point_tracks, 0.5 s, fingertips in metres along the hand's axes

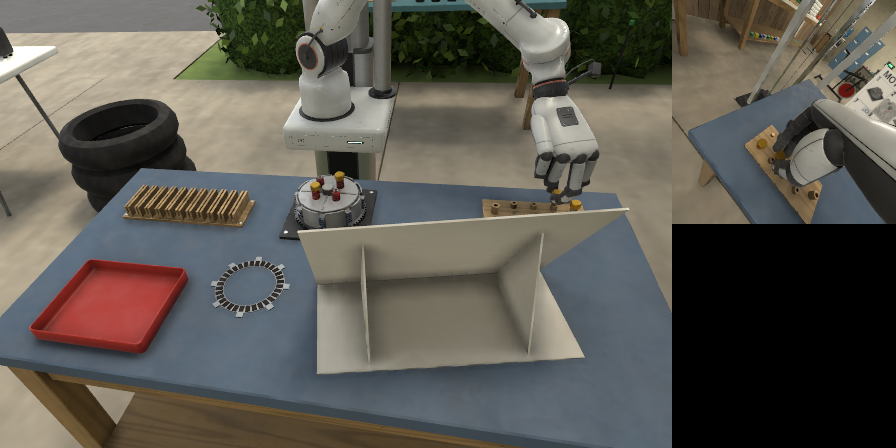R 467 -70 945, 6 77 64, 16 63 -76, 11, tips 21 48 177, 34 80 179, 9 80 178, -14 59 80, -31 59 73. Base. Camera 636, -7 -77 -64
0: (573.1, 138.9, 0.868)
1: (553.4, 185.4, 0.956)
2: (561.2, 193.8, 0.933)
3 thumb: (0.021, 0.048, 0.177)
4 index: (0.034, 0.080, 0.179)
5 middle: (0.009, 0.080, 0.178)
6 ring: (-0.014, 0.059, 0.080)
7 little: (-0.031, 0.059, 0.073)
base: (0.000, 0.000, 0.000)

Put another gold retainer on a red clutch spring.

0: (546.2, 121.9, 0.844)
1: (528.6, 172.7, 0.928)
2: (536.0, 177.4, 0.914)
3 thumb: (0.023, 0.064, 0.172)
4 index: (0.032, 0.070, 0.175)
5 middle: (0.008, 0.074, 0.175)
6 ring: (-0.015, 0.061, 0.079)
7 little: (-0.030, 0.059, 0.072)
